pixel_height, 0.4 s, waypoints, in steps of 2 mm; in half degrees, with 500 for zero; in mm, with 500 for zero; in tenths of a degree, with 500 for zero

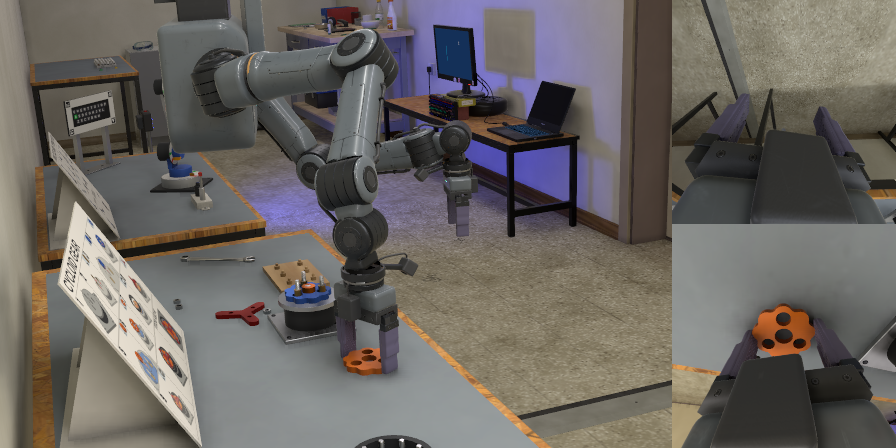R 11 625 1347, 0 100 -1, -70 1 72, 81. L 246 633 2061, 0 100 0, 6 0 -100, 94. Base. Camera 1488, -2 28 96, 100 7 0

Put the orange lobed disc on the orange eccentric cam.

R366329454500500500490 B500500500
